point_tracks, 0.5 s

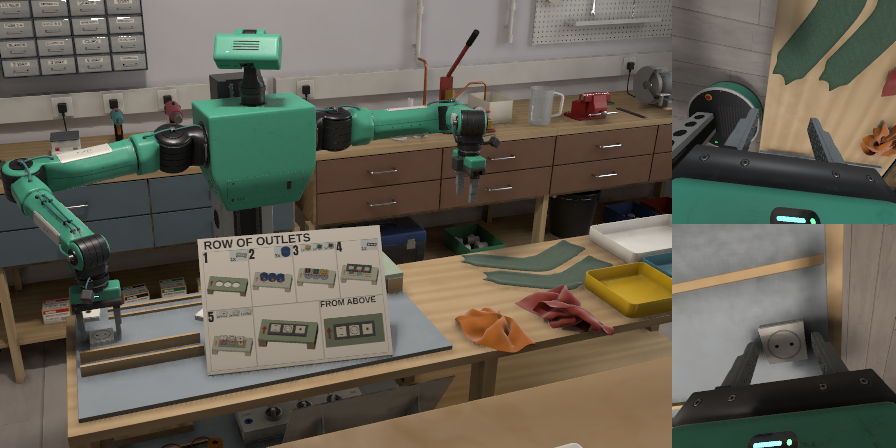R -557 255 1730, 0 92 39, -94 13 -30, 69. L 371 -85 2083, -1 93 38, 33 36 -87, 64. Base. Camera 942, 0 -92 -39
0: (93.5, 285.7, 1.683)
1: (119.4, 327.3, 1.744)
2: (80.4, 333.8, 1.717)
10: (468.1, 153.0, 2.037)
11: (472.2, 198.2, 2.046)
12: (458.0, 188.7, 2.120)
base: (0.000, 0.000, 0.000)

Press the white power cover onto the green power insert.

0: (93.7, 286.5, 1.685)
1: (114.0, 329.0, 1.741)
2: (86.4, 333.6, 1.722)
10: (468.1, 153.0, 2.037)
11: (472.2, 198.2, 2.046)
12: (457.9, 188.7, 2.120)
